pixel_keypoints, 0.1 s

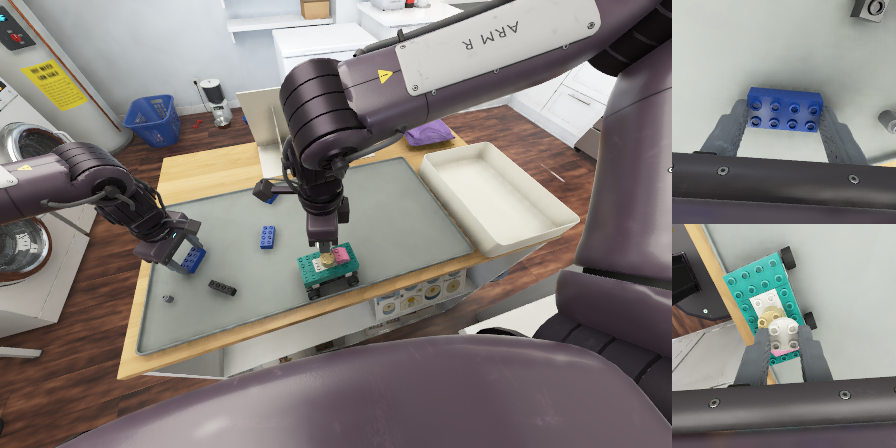R -24 34 455, 0 58 81, -6 -81 58, 24. L -370 84 567, 0 58 81, -17 80 -57, 62. Base. Head -12 54. Camera 539, 0 -59 -81

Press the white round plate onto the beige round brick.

R488479506492541521490528489 L324509502346568506361531497 B500500500
